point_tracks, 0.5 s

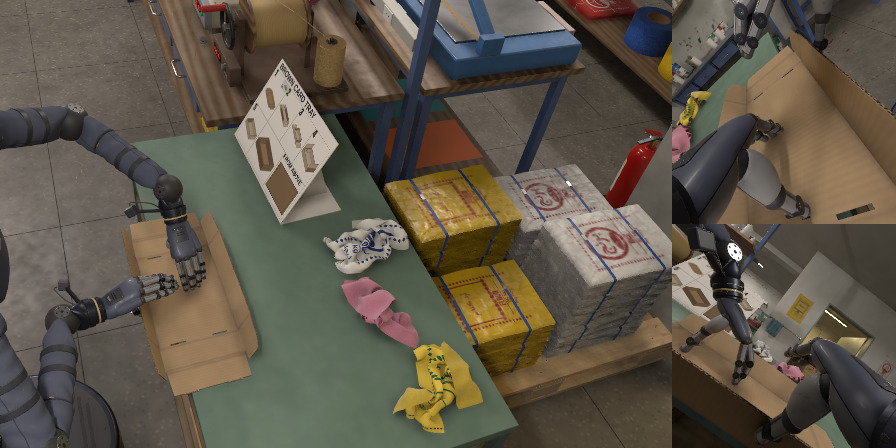R -432 173 1646, 54 24 81, 65 -72 -22, 96, tips 17 -14 122, 21 105 124, 4 106 125, -12 107 122, -28 105 102. L -406 122 1799, -8 71 70, -45 -66 61, 96, tips 15 12 123, 21 -106 124, 5 -107 125, -13 -107 122, -28 -104 102. Base. Camera 2270, 11 -69 -72
0: (114.5, 287.2, 1.549)
1: (140.3, 312.2, 1.659)
2: (169.1, 278.3, 1.633)
3: (0.017, -0.014, 0.122)
4: (0.021, 0.105, 0.124)
5: (0.004, 0.106, 0.125)
6: (-0.012, 0.107, 0.122)
7: (-0.028, 0.105, 0.102)
10: (176.3, 237.9, 1.715)
11: (173.1, 254.5, 1.834)
12: (187.0, 285.4, 1.764)
13: (0.015, 0.012, 0.123)
14: (0.021, -0.106, 0.124)
15: (0.005, -0.107, 0.125)
16: (-0.013, -0.107, 0.122)
17: (-0.028, -0.104, 0.102)
base: (0.000, 0.000, 0.000)

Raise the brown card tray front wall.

0: (145.6, 273.4, 1.568)
1: (155.5, 306.2, 1.667)
2: (191.2, 277.8, 1.669)
3: (0.014, -0.007, 0.123)
4: (0.021, 0.106, 0.124)
6: (-0.012, 0.106, 0.122)
10: (175.6, 241.8, 1.727)
11: (172.3, 258.8, 1.844)
12: (184.5, 288.0, 1.779)
13: (0.015, 0.008, 0.124)
15: (0.007, -0.104, 0.127)
base: (0.000, 0.000, -0.001)
